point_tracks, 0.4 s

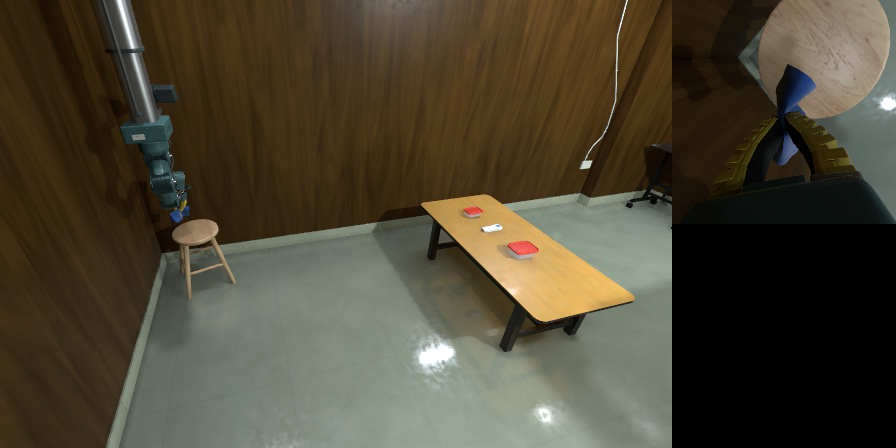R -990 -91 2112, -24 79 56, 96 28 2, 2. Base. Camera 1212, 0 -85 -53
0: (177.8, 192.6, 2.045)
1: (176.5, 208.2, 2.112)
2: (179.9, 209.1, 2.113)
base: (0.000, 0.000, 0.000)

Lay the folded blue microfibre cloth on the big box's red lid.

0: (176.8, 189.1, 2.026)
1: (174.9, 204.0, 2.097)
2: (177.9, 205.4, 2.095)
